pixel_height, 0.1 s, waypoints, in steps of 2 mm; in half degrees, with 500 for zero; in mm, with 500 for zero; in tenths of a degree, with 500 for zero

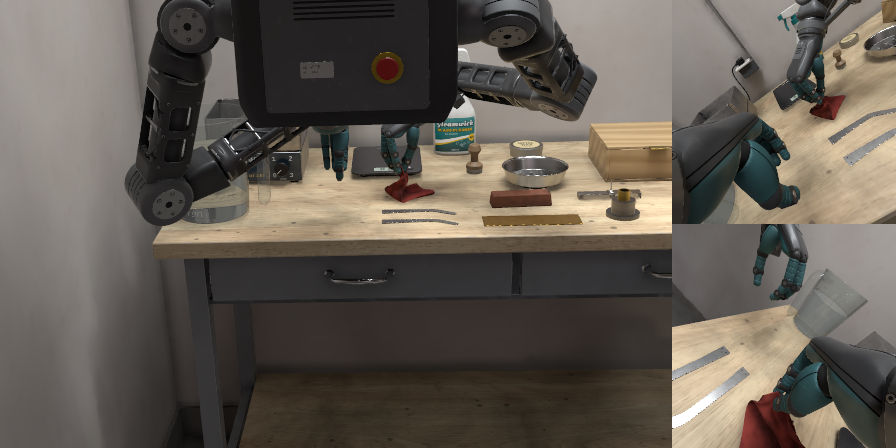R 111 644 1999, -7 100 -2, -97 -7 -24, 0, tips 15 38 125, 22 50 126, 4 49 126, -12 46 122. L -17 592 1841, 1 100 6, -5 6 -100, 36, tips 15 -21 124, 21 -72 125, 4 -73 125, -13 -72 121. Base. Camera 1622, -2 36 93, 100 4 0

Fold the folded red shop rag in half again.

R386169488507497477500t502518494i498489496m501493497r500500500 L339168515500500501499t500500500m500499500r500500500 B499500500
